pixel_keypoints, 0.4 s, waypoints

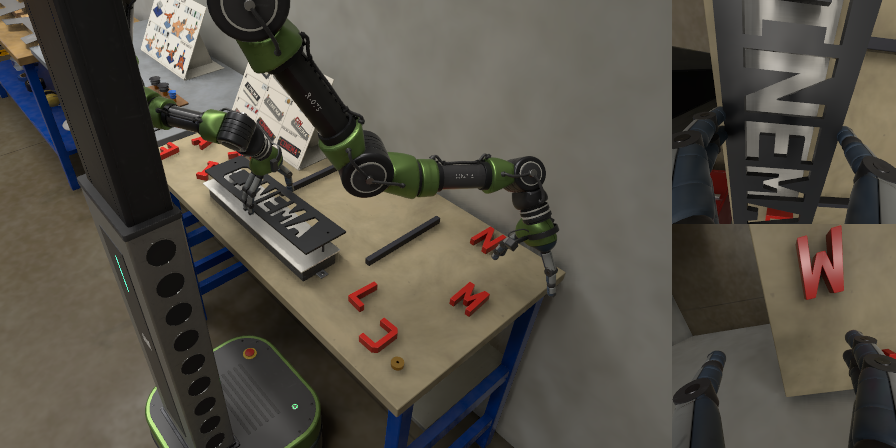R 427 106 1212, 0 77 64, -59 -52 62, 126, tips 0 -75 146, 12 74 147, -12 74 147. L -175 -71 1419, 1 77 64, 76 -42 49, 118, tips 0 67 146, 12 -68 147, -12 -68 147. Base. Camera 961, 0 -77 -64

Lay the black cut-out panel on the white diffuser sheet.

R699508500t500500500i500500500m500500500 L425411509447454506410481511t500472504i500523504m500523504 B500500500
